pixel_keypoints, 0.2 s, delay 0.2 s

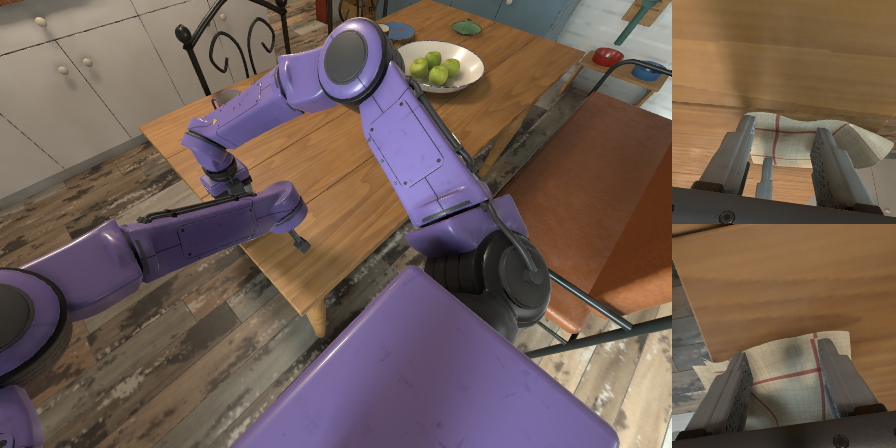R -249 -49 701, 0 54 84, 72 -58 38, 57. L -171 -7 667, -36 11 93, -79 50 -37, 49. Camera 1335, 0 -55 -84

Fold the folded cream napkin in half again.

R388424508391486504418459508 L440487499419509497446486501
